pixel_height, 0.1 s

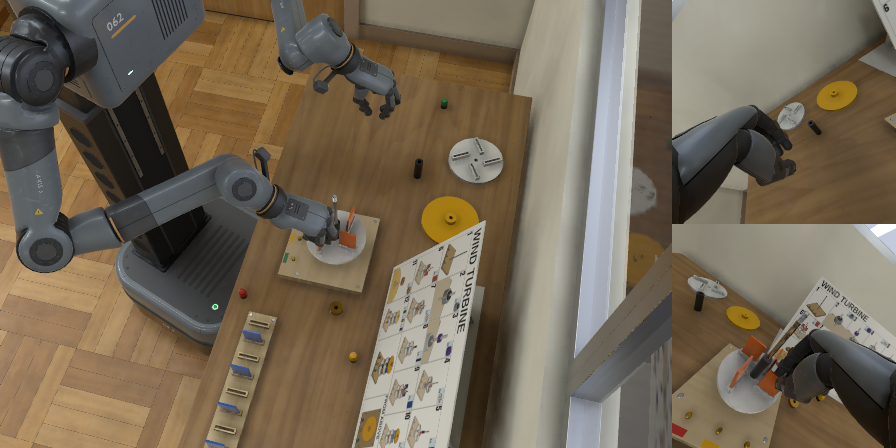R -59 1207 667, 15 99 2, 96 -14 -26, 0, tips 17 42 123, 24 56 125, 6 55 124, -14 43 56. L 59 1181 949, 3 100 0, -100 3 9, 14, tips 17 -32 123, 25 -62 124, 6 -63 124, -13 -40 67. Base. Camera 1337, -2 87 49, 100 2 0

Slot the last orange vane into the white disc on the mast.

R323235130500470500500t504530484i499481491m500485491r500500500 L375110156500500500501t500501500i500500501m500500500r500500500
